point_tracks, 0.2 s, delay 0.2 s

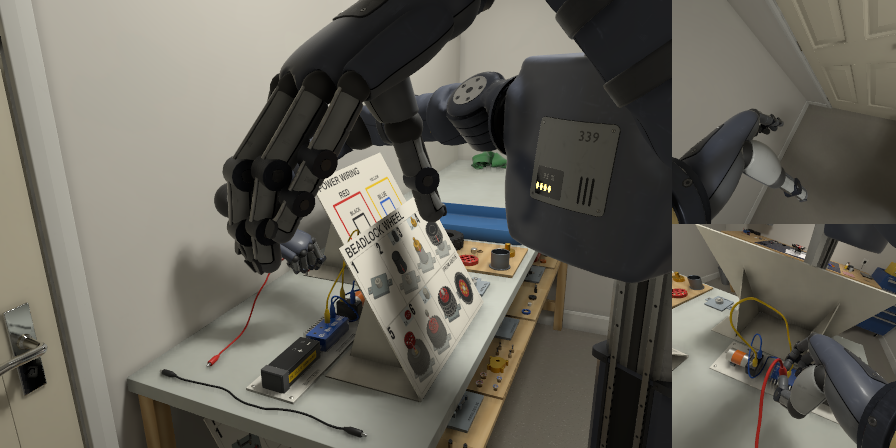R -59 98 1202, 26 77 59, 88 6 -47, 2, tips 18 34 106, 18 57 108, 7 45 63, -10 43 56, -22 42 51. L 7 -2 326, 5 95 31, 89 -18 42, 96, tips 15 12 123, 21 -106 124, 4 -106 125, -13 -107 122, -28 -104 102. Camera 600, -4 -95 -31
0: (290.2, 226.1, 1.132)
1: (303.0, 268.4, 1.207)
2: (311.7, 269.4, 1.197)
3: (0.018, 0.034, 0.106)
4: (0.018, 0.057, 0.108)
5: (0.007, 0.045, 0.063)
6: (-0.010, 0.043, 0.056)
7: (-0.022, 0.042, 0.051)
10: (337.8, -2.8, 0.289)
11: (428.9, 202.6, 0.350)
12: (251.9, 237.6, 0.302)
13: (0.015, 0.012, 0.123)
14: (0.021, -0.106, 0.124)
15: (0.004, -0.106, 0.125)
16: (-0.013, -0.107, 0.122)
17: (-0.028, -0.104, 0.102)

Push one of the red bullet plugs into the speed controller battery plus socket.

0: (286.5, 234.0, 1.116)
1: (308.3, 275.7, 1.186)
2: (314.7, 277.5, 1.172)
3: (0.017, 0.038, 0.104)
4: (0.019, 0.050, 0.103)
6: (-0.011, 0.043, 0.055)
7: (-0.021, 0.041, 0.051)
10: (337.8, -2.7, 0.289)
11: (428.8, 202.7, 0.350)
12: (252.0, 237.7, 0.302)
